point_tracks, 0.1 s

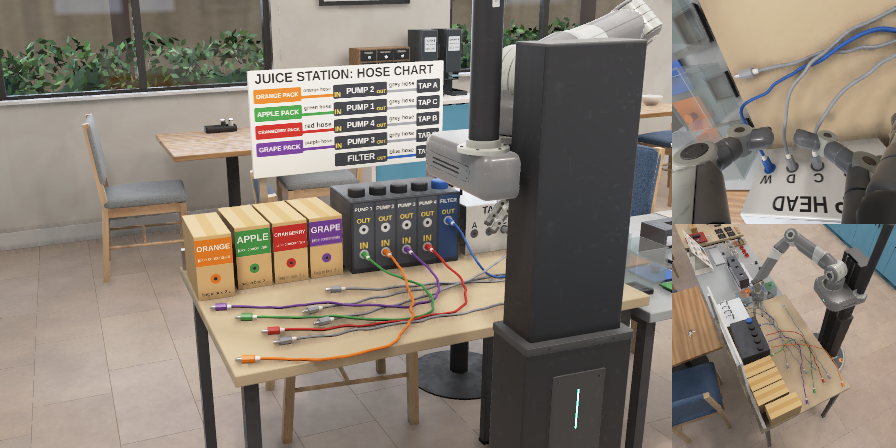R 556 -8 2032, 19 92 35, -98 19 4, 22, tips 0 -24 158, 30 125 157, 0 21 160, -30 125 156. Base. Camera 1508, -2 -96 -29
0: (530.9, 179.6, 1.990)
1: (542.4, 218.7, 2.031)
2: (527.5, 221.5, 2.033)
3: (0.000, -0.024, 0.158)
4: (0.030, 0.125, 0.157)
5: (0.000, 0.021, 0.160)
6: (-0.030, 0.125, 0.156)
base: (0.000, 0.000, 0.000)

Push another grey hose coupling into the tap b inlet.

0: (536.9, 180.9, 1.985)
1: (547.7, 220.9, 2.023)
2: (532.2, 222.6, 2.030)
3: (0.000, -0.025, 0.158)
4: (0.030, 0.125, 0.156)
